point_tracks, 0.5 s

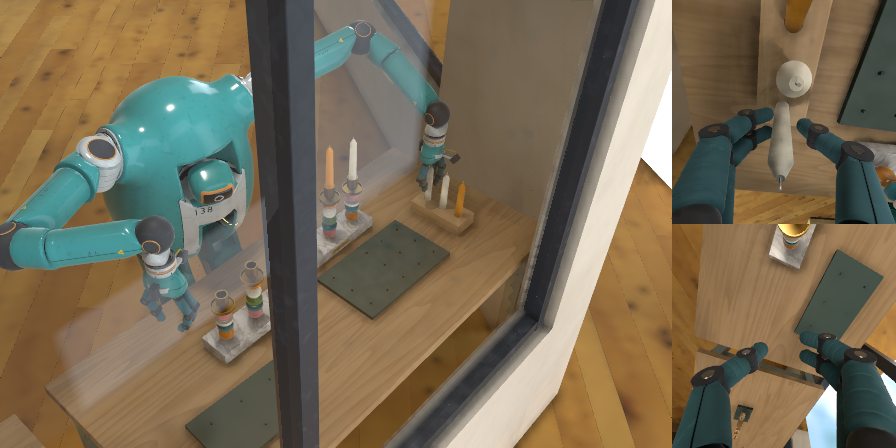R -338 195 1517, -1 75 67, 95 21 -22, 35, tips 0 -27 146, 12 25 146, -12 25 147. L 270 -119 2134, -1 75 66, -61 52 -60, 25, tips 0 23 145, 12 -19 147, -12 -19 147. Base. Camera 1432, 1 -75 -67
0: (162.9, 276.9, 1.437)
1: (159.5, 314.3, 1.523)
2: (183.4, 320.6, 1.511)
3: (0.000, -0.027, 0.146)
4: (0.012, 0.025, 0.146)
5: (-0.012, 0.025, 0.147)
10: (431.9, 148.2, 2.055)
11: (423.9, 185.7, 2.121)
12: (432.1, 178.1, 2.148)
13: (0.000, 0.023, 0.145)
14: (0.012, -0.019, 0.147)
15: (-0.012, -0.019, 0.147)
base: (0.000, 0.000, 0.000)

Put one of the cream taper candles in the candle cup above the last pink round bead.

0: (162.9, 276.9, 1.437)
1: (159.4, 314.3, 1.523)
2: (183.4, 320.6, 1.511)
4: (0.012, 0.026, 0.146)
5: (-0.012, 0.026, 0.147)
10: (431.9, 148.2, 2.055)
11: (425.3, 184.4, 2.125)
12: (430.7, 179.4, 2.143)
13: (0.000, 0.015, 0.145)
14: (0.012, -0.010, 0.147)
15: (-0.012, -0.010, 0.147)
